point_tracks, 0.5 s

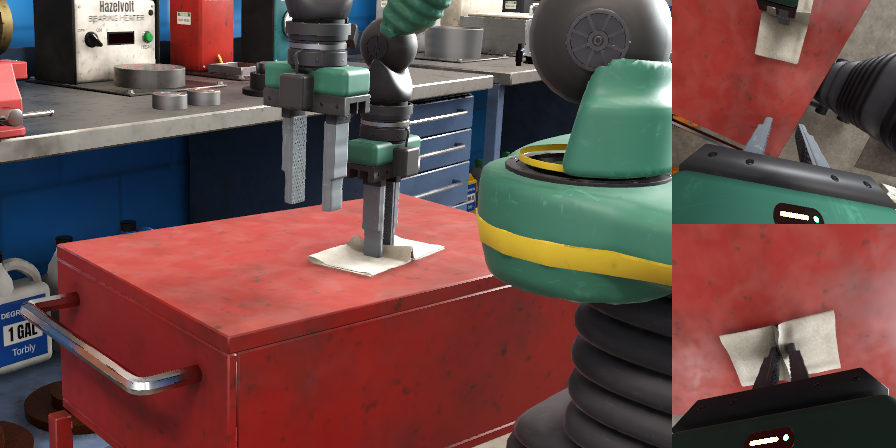R 57 28 1315, -4 97 25, 58 -18 79, 17. L -25 -32 1103, -3 97 25, 80 17 -57, 41. Base. Camera 1181, 3 -97 -24
0: (382.3, 155.0, 1.286)
1: (370.2, 247.1, 1.301)
2: (385.4, 241.7, 1.330)
10: (315.4, 86.1, 1.074)
11: (334.2, 198.9, 1.086)
12: (290.9, 190.3, 1.120)
base: (0.000, 0.000, 0.000)

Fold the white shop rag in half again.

0: (382.5, 156.9, 1.286)
1: (371.7, 248.5, 1.303)
2: (384.5, 243.9, 1.328)
10: (315.1, 86.2, 1.074)
11: (333.9, 199.0, 1.086)
12: (290.7, 190.4, 1.121)
